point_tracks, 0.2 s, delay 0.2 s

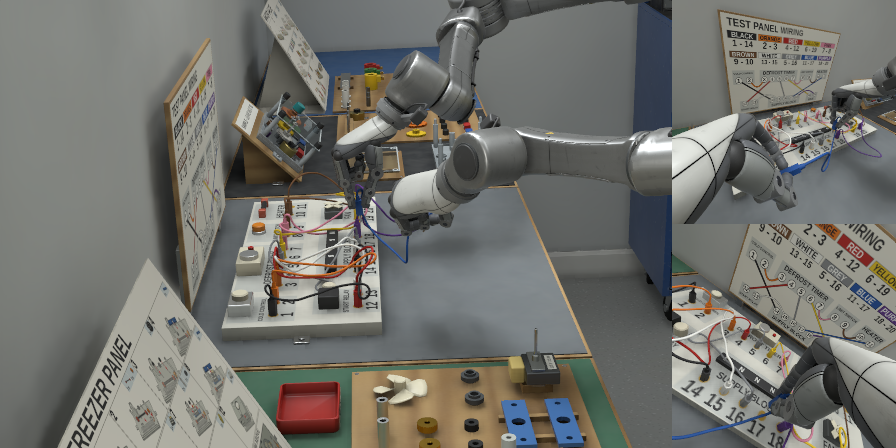R 38 -42 1932, 4 95 32, -100 3 2, 0, tips 17 40 135, 17 61 137, 7 49 68, -12 47 60. L 136 -2 1682, 19 50 84, 97 3 -24, 0, tips 18 -41 123, 19 -62 124, 7 -47 72, -11 -45 64. Base. Camera 734, -5 -94 -34
0: (355.1, 131.2, 1.894)
1: (363.1, 198.7, 1.932)
2: (351.5, 199.1, 1.933)
3: (0.017, 0.040, 0.135)
4: (0.017, 0.061, 0.137)
5: (0.007, 0.049, 0.068)
6: (-0.012, 0.047, 0.060)
10: (414.6, 179.1, 1.581)
11: (431.9, 221.9, 1.680)
12: (418.7, 221.5, 1.685)
13: (0.018, -0.041, 0.123)
14: (0.019, -0.062, 0.124)
15: (0.007, -0.047, 0.072)
16: (-0.011, -0.045, 0.064)
base: (0.000, 0.000, 0.000)

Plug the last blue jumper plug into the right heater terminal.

0: (351.7, 146.3, 1.908)
1: (360.5, 212.4, 1.949)
2: (349.1, 212.8, 1.949)
3: (0.022, 0.079, 0.115)
4: (0.026, 0.018, 0.114)
5: (0.007, 0.048, 0.068)
10: (412.1, 183.9, 1.597)
11: (430.0, 219.7, 1.701)
12: (417.0, 219.2, 1.706)
13: (0.020, -0.059, 0.114)
14: (0.022, -0.043, 0.113)
15: (0.007, -0.048, 0.071)
16: (-0.011, -0.046, 0.064)
